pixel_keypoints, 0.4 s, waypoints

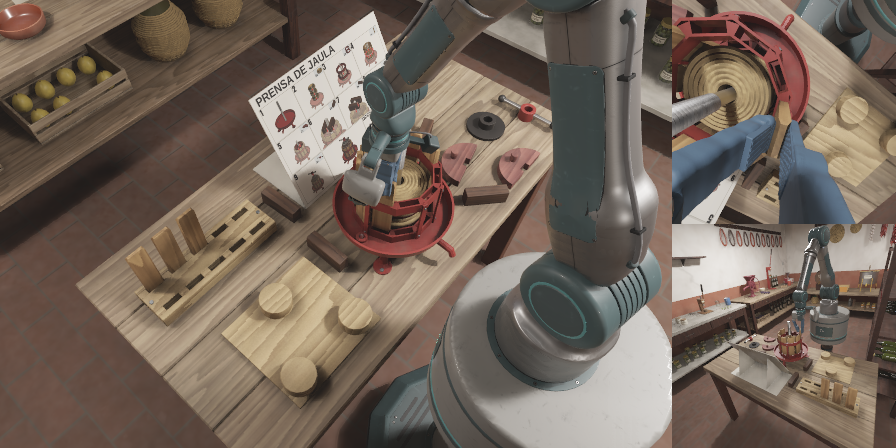R 92 -72 990, 1 55 83, -40 77 -50, 11. Base. Camera 1029, -1 -55 -83

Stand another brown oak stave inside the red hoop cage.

R551390516548446512545457517 B500501500
